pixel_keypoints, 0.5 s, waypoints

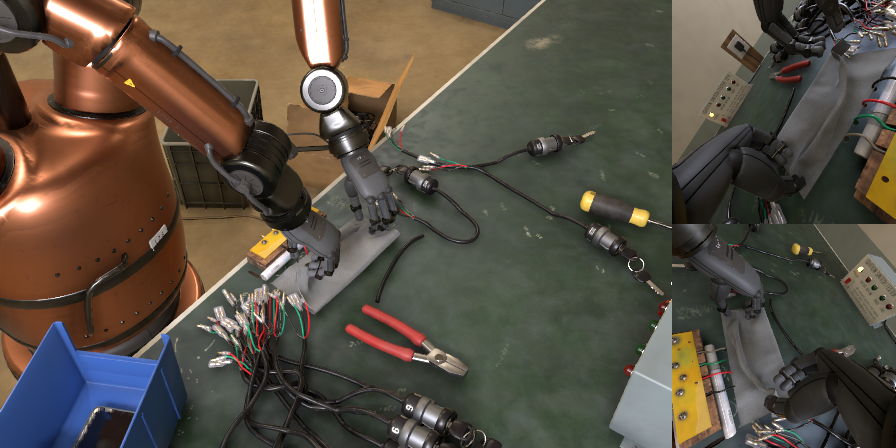R -43 45 959, -28 50 82, 94 34 11, 16, tips 13 25 104, 18 53 105, 4 54 105, -11 54 102. L 49 -5 1078, 6 73 68, -60 -51 61, 24, tips 13 -21 104, 17 -58 105, 3 -58 105, -11 -58 103. Camera 755, -5 -72 -69

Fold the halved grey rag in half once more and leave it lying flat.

R491475498458538498482549498t500500500i500501500m500501500r500500500 L527405500520483502539507499t500500500i500500500m500500500r500500500
